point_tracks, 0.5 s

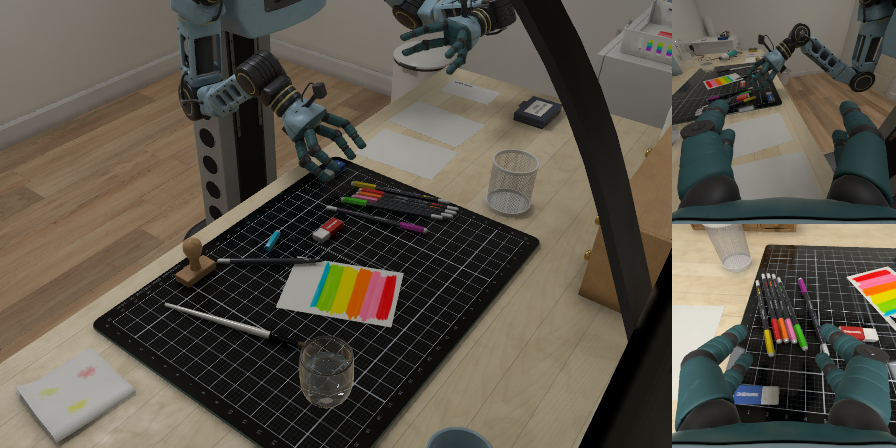R 11 -120 1260, 70 72 2, -52 52 -67, 75, tips 19 -46 131, 19 45 131, -19 45 131, -19 -45 132. L 197 -364 1441, -77 52 -37, -62 -45 65, 112, tips 19 66 131, 19 -66 131, -19 -66 131, -19 66 131. Camera 746, 1 -79 -61
0: (295.7, 111.7, 1.258)
1: (353.6, 146.9, 1.292)
2: (327.1, 170.4, 1.228)
3: (0.019, -0.046, 0.131)
4: (0.019, 0.045, 0.131)
5: (-0.019, 0.045, 0.131)
6: (-0.019, -0.045, 0.132)
10: (466.8, 28.2, 1.485)
11: (406.3, 43.1, 1.484)
12: (449.9, 60.8, 1.398)
13: (0.019, 0.066, 0.131)
14: (0.019, -0.066, 0.131)
15: (-0.019, -0.066, 0.131)
16: (-0.019, 0.066, 0.131)

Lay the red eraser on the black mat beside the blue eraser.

0: (307.3, 124.1, 1.151)
1: (352.0, 173.0, 1.218)
2: (321.9, 198.8, 1.155)
4: (0.019, 0.046, 0.131)
10: (466.6, 28.1, 1.485)
11: (406.1, 43.1, 1.483)
12: (449.7, 60.7, 1.398)
